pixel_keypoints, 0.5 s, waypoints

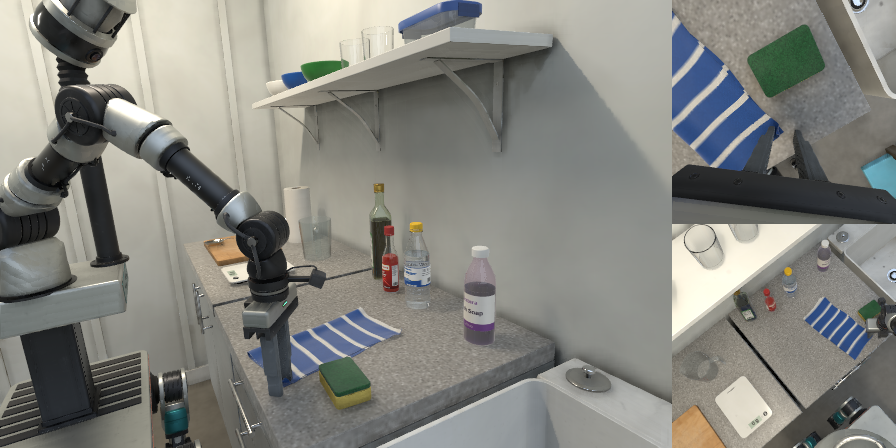R -100 283 711, 7 97 23, -25 24 -94, 35. Camera 438, -7 -97 -22

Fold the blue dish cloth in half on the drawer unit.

R442582505454665501443685508
